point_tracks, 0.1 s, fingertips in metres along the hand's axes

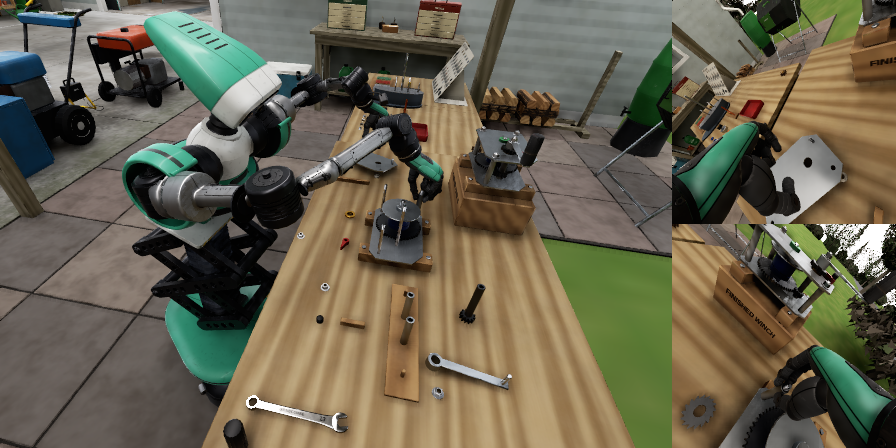R 227 -76 908, -5 78 62, 100 5 2, 6, tips 14 36 124, 24 56 125, 6 58 125, -10 43 56, -22 42 51. L 135 -293 1149, -5 78 62, -76 37 -53, 25, tips 17 -19 106, 16 -75 107, 6 -44 75, -10 -40 66, -22 -39 60. Base. Camera 1447, 5 -78 -62
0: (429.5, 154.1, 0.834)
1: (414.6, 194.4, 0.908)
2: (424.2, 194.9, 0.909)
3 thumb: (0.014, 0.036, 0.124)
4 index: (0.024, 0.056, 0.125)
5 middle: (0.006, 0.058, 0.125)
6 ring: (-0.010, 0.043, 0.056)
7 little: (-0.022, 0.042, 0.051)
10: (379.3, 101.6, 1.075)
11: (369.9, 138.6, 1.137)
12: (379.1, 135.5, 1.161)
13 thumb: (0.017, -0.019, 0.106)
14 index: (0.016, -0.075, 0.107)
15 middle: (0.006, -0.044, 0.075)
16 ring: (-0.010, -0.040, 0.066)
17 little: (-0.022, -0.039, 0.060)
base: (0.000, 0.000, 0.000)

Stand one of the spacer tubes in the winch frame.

0: (428.8, 156.1, 0.838)
1: (415.1, 196.1, 0.913)
2: (422.4, 196.5, 0.913)
3 thumb: (0.016, 0.050, 0.119)
4 index: (0.022, 0.048, 0.122)
5 middle: (0.006, 0.051, 0.123)
6 ring: (-0.011, 0.043, 0.056)
10: (379.2, 101.6, 1.075)
11: (369.9, 138.6, 1.137)
12: (379.1, 135.5, 1.161)
13 thumb: (0.017, -0.020, 0.106)
14 index: (0.016, -0.075, 0.108)
15 middle: (0.006, -0.043, 0.074)
17 little: (-0.021, -0.039, 0.060)
